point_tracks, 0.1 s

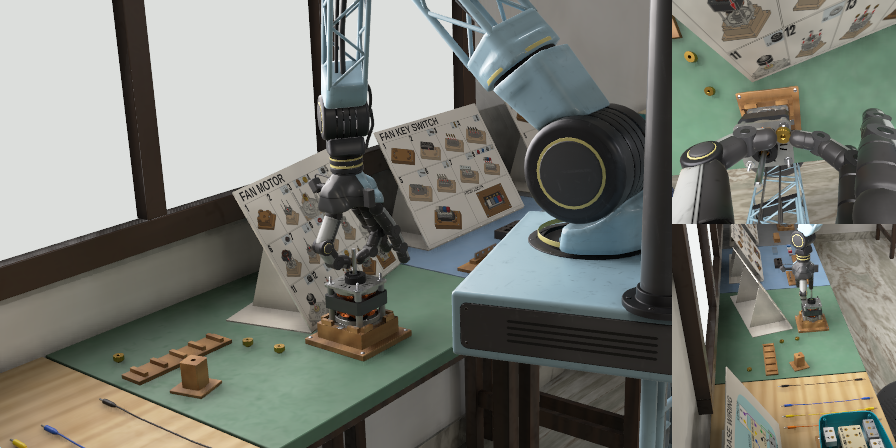R 32 73 1824, 7 95 29, 77 -24 59, 14, tips 0 -21 157, 30 108 170, 0 17 159, -30 98 176. Base. Camera 1524, -6 -96 -29
0: (348.1, 200.3, 1.788)
1: (345.3, 265.3, 1.814)
2: (359.4, 260.5, 1.834)
3: (0.000, -0.021, 0.157)
4: (0.030, 0.108, 0.170)
5: (0.000, 0.017, 0.159)
6: (-0.030, 0.098, 0.176)
base: (0.000, 0.000, 0.000)

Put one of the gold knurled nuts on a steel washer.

0: (348.7, 201.4, 1.789)
1: (348.8, 265.5, 1.818)
2: (357.1, 262.6, 1.830)
3: (0.000, -0.016, 0.155)
5: (0.000, 0.009, 0.156)
6: (-0.030, 0.098, 0.175)
